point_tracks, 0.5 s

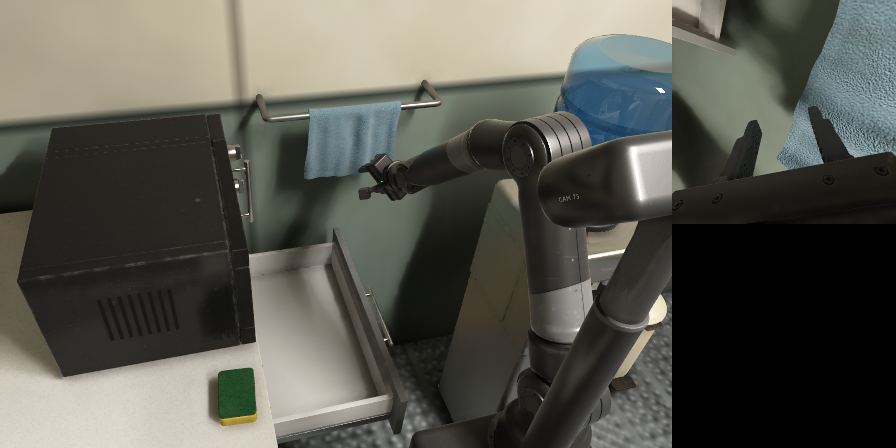R 89 -114 1423, -38 -3 92, -62 -74 -28, 56. Camera 1824, 4 -76 -65
0: (392.4, 175.7, 1.312)
1: (378.7, 189.3, 1.433)
2: (360.9, 166.7, 1.412)

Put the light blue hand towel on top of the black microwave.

0: (383.0, 200.4, 1.366)
1: (361.1, 196.3, 1.482)
2: (350.3, 174.7, 1.437)
